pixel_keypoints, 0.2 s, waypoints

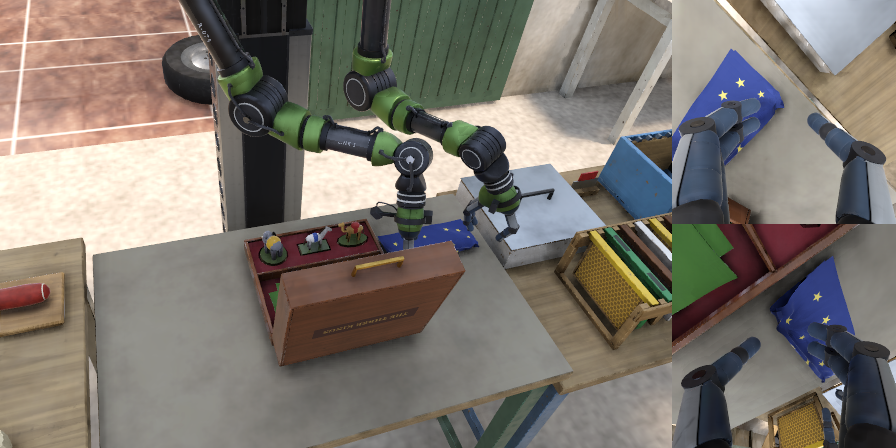R 166 52 1270, 8 59 81, 13 -81 57, 51, tips 0 -35 145, 12 33 146, -12 33 147. L 358 13 1325, -5 63 78, 84 44 -31, 51, tips 0 35 146, 12 -34 147, -12 -34 147. Base. Camera 985, 9 -70 -71

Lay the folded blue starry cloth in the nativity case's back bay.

R573487502574553502566512505t500500500 L655461499658521498629498502t500500500i500499500m500500500 B500500500
